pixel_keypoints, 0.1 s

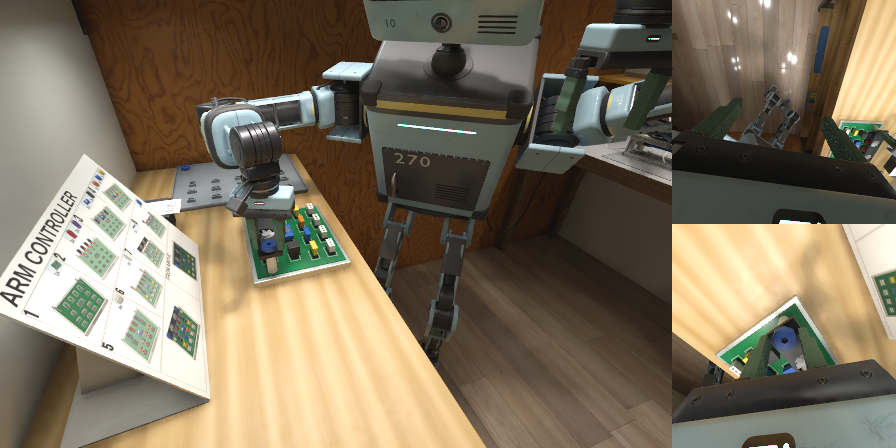R -138 38 673, 0 84 55, -100 -4 5, 40. L 378 -146 472, 0 84 54, -99 8 -13, 110. Base. Camera 1293, 0 -84 -54

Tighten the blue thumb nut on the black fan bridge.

R426449499443525506422527493 L801202500
